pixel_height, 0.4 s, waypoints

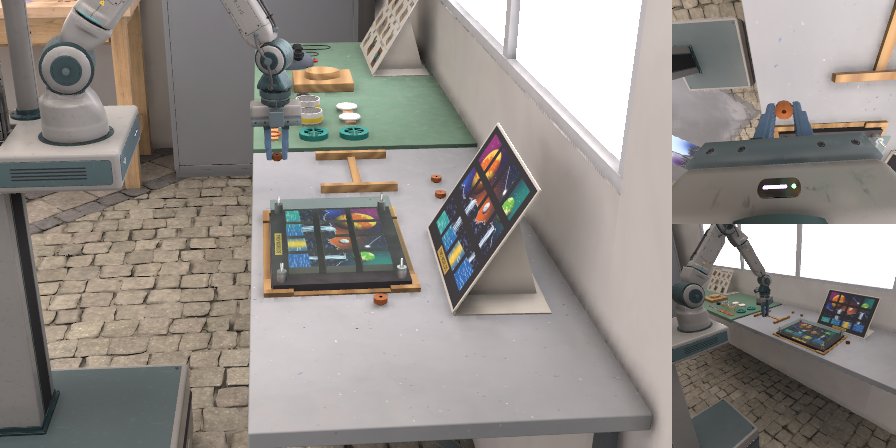R -134 717 1961, 0 100 0, 99 0 11, 24. Base. Camera 822, 0 41 91, 100 0 0

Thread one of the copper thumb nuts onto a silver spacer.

R278172101500411500490
